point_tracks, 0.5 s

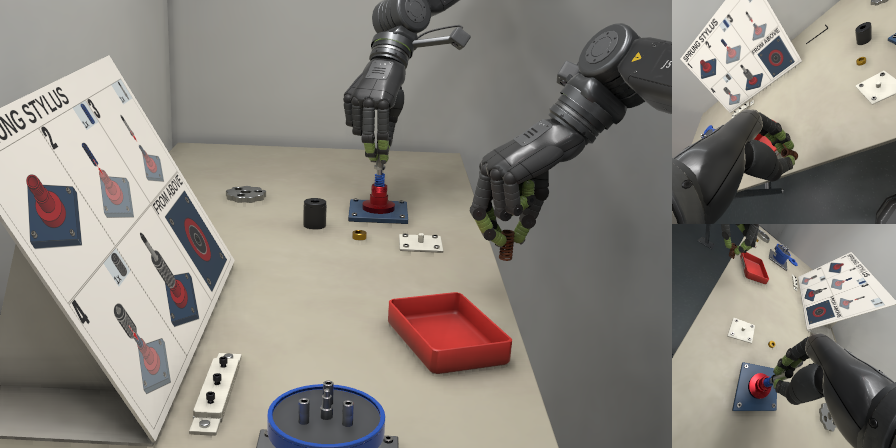R 68 -108 1323, -3 95 30, -40 26 -88, 4, tips 15 35 124, 23 54 125, 7 55 126, -10 42 58, -22 41 52. L 199 10 1014, -3 95 32, 99 -1 11, 8, tips 15 -34 124, 24 -56 125, 6 -58 125, -10 -43 56, -22 -42 51. Base. Camera 427, 3 -94 -33
0: (383.7, 71.4, 1.287)
1: (382.6, 149.8, 1.333)
2: (377.0, 152.9, 1.312)
3: (0.015, 0.035, 0.124)
4: (0.023, 0.054, 0.125)
5: (0.007, 0.055, 0.126)
6: (-0.010, 0.042, 0.058)
7: (-0.022, 0.041, 0.052)
10: (516.6, 129.7, 0.975)
11: (518.7, 231.2, 1.015)
12: (495.2, 231.5, 1.012)
13: (0.015, -0.034, 0.124)
14: (0.024, -0.056, 0.125)
15: (0.006, -0.058, 0.125)
16: (-0.010, -0.043, 0.056)
17: (-0.022, -0.042, 0.051)
base: (0.000, 0.000, 0.000)

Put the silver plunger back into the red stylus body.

0: (383.7, 74.8, 1.289)
1: (382.1, 153.3, 1.333)
2: (377.4, 155.8, 1.315)
3: (0.016, 0.041, 0.122)
4: (0.023, 0.051, 0.125)
5: (0.006, 0.052, 0.123)
6: (-0.010, 0.043, 0.057)
7: (-0.022, 0.041, 0.053)
10: (516.8, 129.6, 0.975)
11: (515.4, 231.1, 1.015)
12: (498.6, 231.3, 1.013)
13: (0.016, -0.042, 0.122)
14: (0.024, -0.054, 0.125)
15: (0.006, -0.054, 0.123)
16: (-0.010, -0.043, 0.057)
